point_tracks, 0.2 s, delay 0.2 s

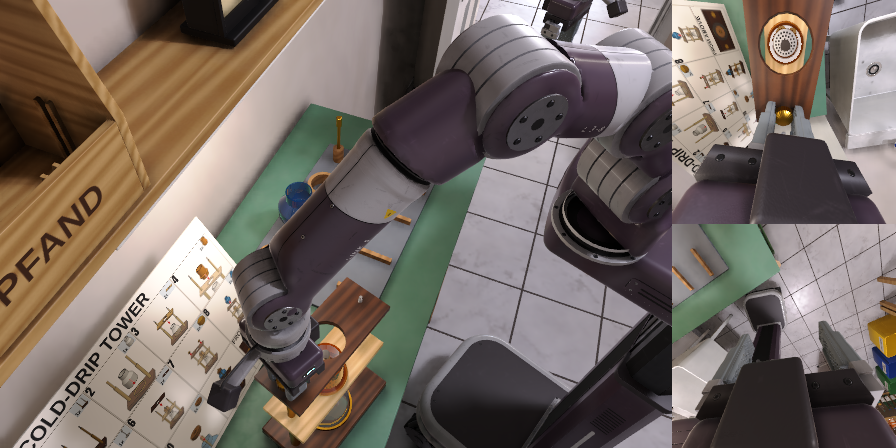R 440 -352 1074, -1 62 79, 67 -58 46, 94. L -63 200 683, -1 62 79, 68 58 -45, 25. Base. Camera 959, 1 -61 -79
0: (573.6, -7.0, 0.979)
1: (537.9, 61.9, 1.047)
2: (565.2, 37.9, 1.100)
10: (279.0, 336.1, 0.589)
11: (297.5, 390.4, 0.673)
12: (274.9, 365.5, 0.693)
base: (0.000, 0.000, 0.000)

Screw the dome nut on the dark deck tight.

0: (573.4, -7.0, 0.979)
1: (537.8, 61.9, 1.047)
2: (565.1, 37.9, 1.100)
10: (279.1, 336.4, 0.589)
11: (294.0, 388.3, 0.675)
12: (277.5, 367.1, 0.692)
